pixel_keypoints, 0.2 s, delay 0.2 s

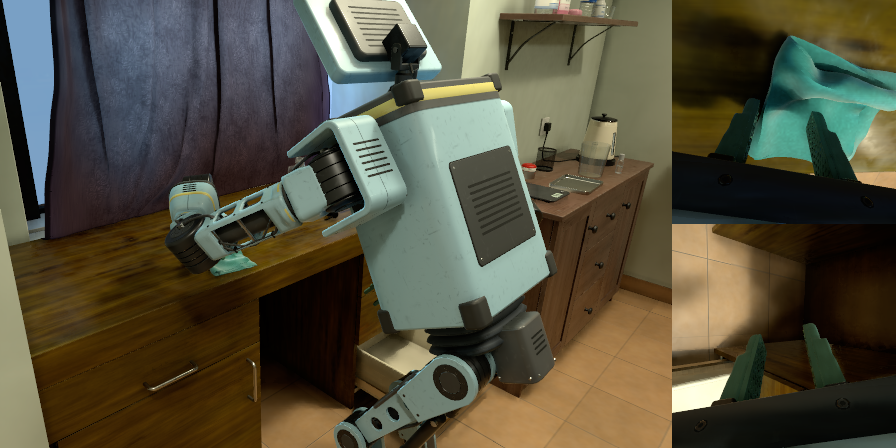R 115 227 1644, -72 58 38, -62 -78 0, 36. L -338 95 1436, 7 90 44, 76 -33 56, 44. Base. Camera 1399, 4 -93 -36

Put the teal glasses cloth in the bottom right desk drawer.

R565576500 L375476499392530498370542497 B500500500
